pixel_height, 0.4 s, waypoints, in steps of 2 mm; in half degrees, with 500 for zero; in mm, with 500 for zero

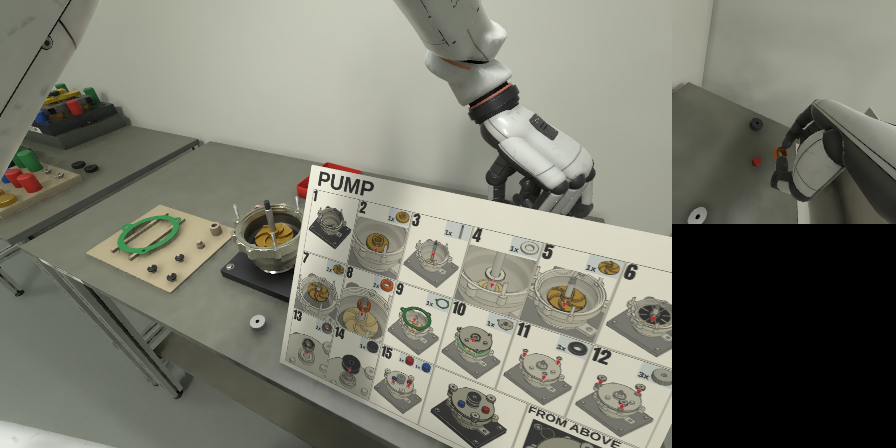R 298 333 395, 5 100 -4, 76 -7 -64, 7, tips 24 45 155, 25 84 157, 9 64 89, -15 61 80, -31 59 72. Camera 1321, -3 63 78, 100 5 0

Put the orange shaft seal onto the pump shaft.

R443180511500469501493t501509497i501492496m500499500r500501500l501500500
